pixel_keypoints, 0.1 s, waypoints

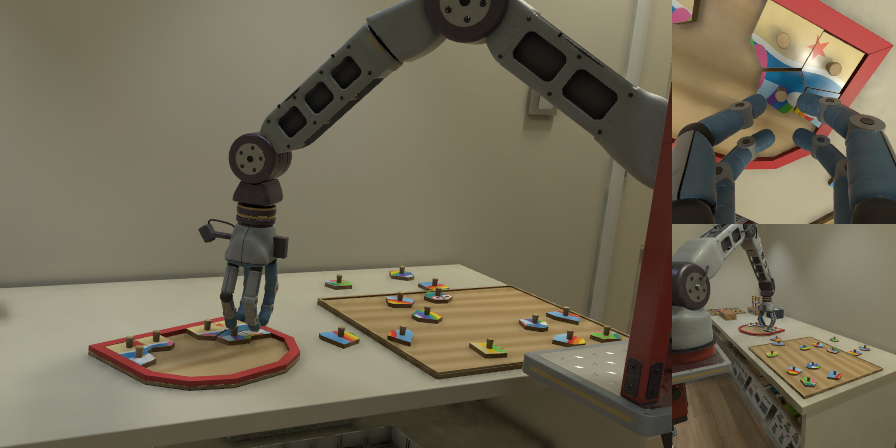R -136 144 1387, -9 98 20, 28 -17 94, 25, tips 18 -22 147, 18 19 147, -18 16 146, -18 -17 146. Camera 478, 9 -98 -20

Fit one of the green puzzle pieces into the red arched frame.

R430517498417636496429624500t500499500i500503500m500506500r500496500
